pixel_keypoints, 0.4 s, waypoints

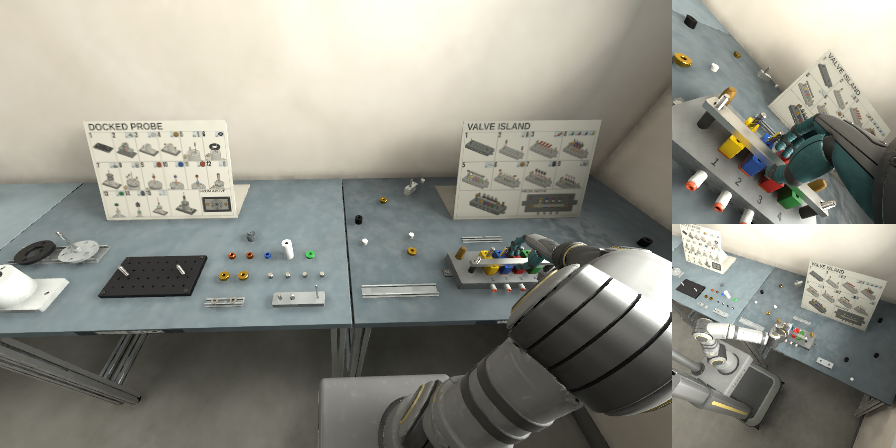R 441 86 597, 0 55 84, -1 -84 55, 22, tips 13 22 105, 18 57 106, 4 56 105. Base. Camera 551, 0 -72 -69

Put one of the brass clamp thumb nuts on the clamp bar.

R716480494689548459680527473t500499500i500500500m500500500 B500500500
